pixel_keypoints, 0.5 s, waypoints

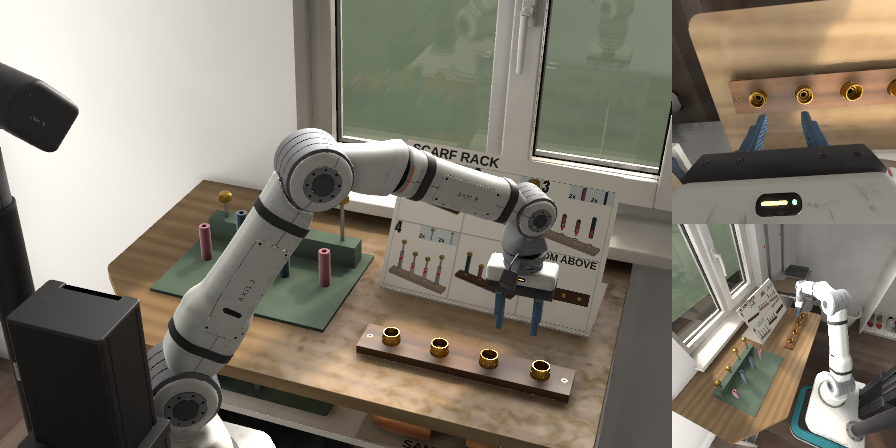R 308 170 1542, 2 86 51, -93 -17 32, 48. Base. Camera 1038, -1 -86 -51

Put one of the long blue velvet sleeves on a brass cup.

R584484557600576555563565554 B500500500
